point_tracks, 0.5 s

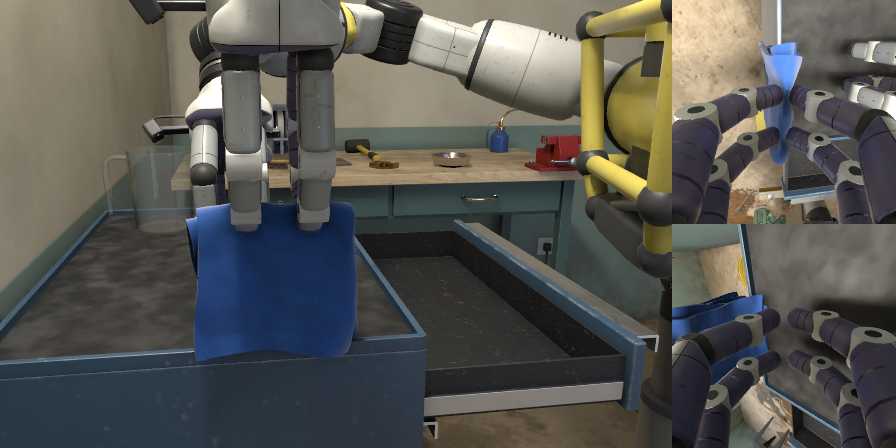R -121 32 737, 10 90 -43, -7 44 90, 7, tips 29 -16 234, 29 17 234, -29 17 234, -29 -17 234. L -56 -16 581, -2 92 39, -15 -39 91, 4, tips 29 16 233, 29 -13 232, -29 -15 233, -29 14 233. Camera 1242, 0 -97 -24
0: (232.0, 164.2, 0.789)
1: (234.0, 244.8, 0.725)
2: (235.7, 253.9, 0.749)
3: (0.029, -0.016, 0.234)
4: (0.029, 0.017, 0.234)
5: (-0.029, 0.017, 0.234)
6: (-0.029, -0.017, 0.234)
10: (273.8, 77.9, 0.534)
11: (275.2, 201.7, 0.591)
12: (276.8, 210.7, 0.570)
13: (0.029, 0.016, 0.233)
14: (0.029, -0.013, 0.232)
15: (-0.029, -0.015, 0.233)
16: (-0.029, 0.014, 0.233)

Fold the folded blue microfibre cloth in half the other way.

0: (232.0, 164.3, 0.788)
1: (234.1, 245.0, 0.724)
2: (235.8, 254.0, 0.749)
4: (0.029, 0.016, 0.234)
10: (274.4, 112.2, 0.537)
11: (276.2, 236.2, 0.586)
12: (277.7, 243.8, 0.568)
13: (0.030, -0.010, 0.220)
14: (0.029, 0.022, 0.213)
15: (-0.029, 0.023, 0.213)
16: (-0.029, -0.023, 0.213)
